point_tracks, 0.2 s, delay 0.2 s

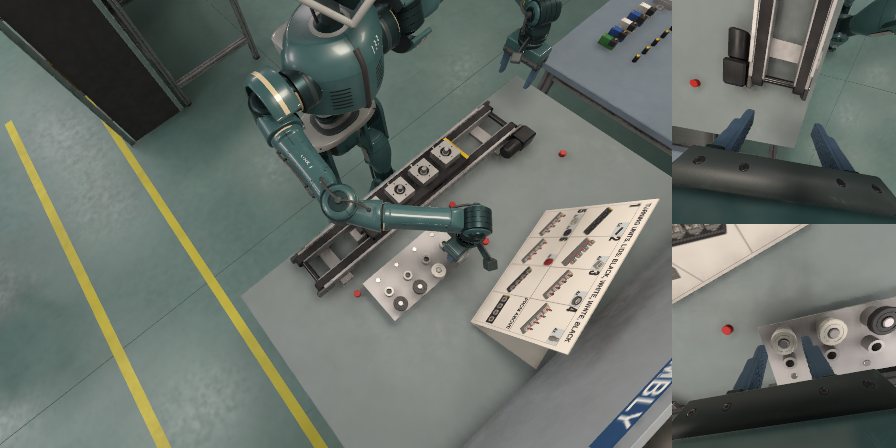R 332 74 961, 13 38 92, -77 62 -15, 49. L 534 -441 1057, 13 38 92, -62 -69 37, 80. Base. Camera 1943, -13 -38 -92
0: (467.1, 235.0, 0.851)
1: (466.8, 242.5, 0.966)
2: (448.6, 258.4, 0.956)
10: (529.2, 40.4, 0.947)
11: (500.9, 66.0, 1.075)
12: (528.1, 83.8, 1.038)
base: (0.000, 0.000, 0.000)

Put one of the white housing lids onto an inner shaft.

0: (465.6, 237.8, 0.866)
1: (465.5, 244.9, 0.981)
2: (447.4, 260.6, 0.970)
10: (529.2, 40.5, 0.947)
11: (500.9, 66.0, 1.075)
12: (528.1, 83.8, 1.038)
